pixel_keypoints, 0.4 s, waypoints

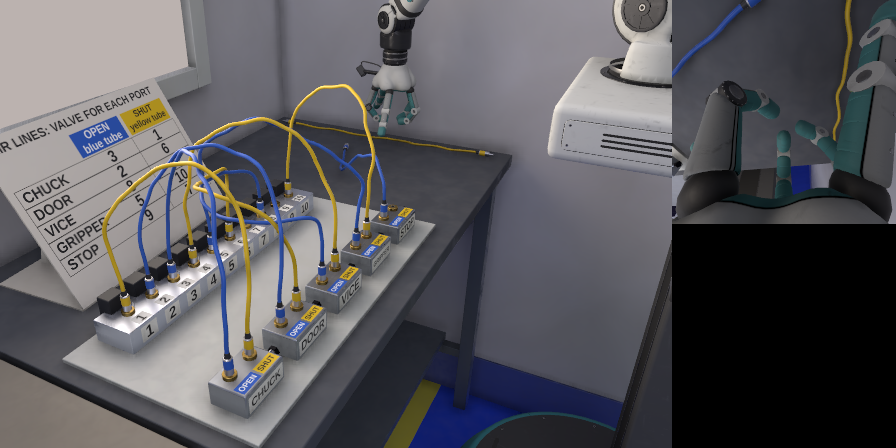R 144 -255 1510, 1 88 47, 100 -1 -1, 28, tips 0 -21 133, 110 -36 131, 13 17 133, -13 18 132, -111 -36 131. Base. Camera 1442, -1 -88 -47

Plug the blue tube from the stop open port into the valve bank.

R510297529502364530517366527i504499496m500500500r500500500l498499498 B500500500
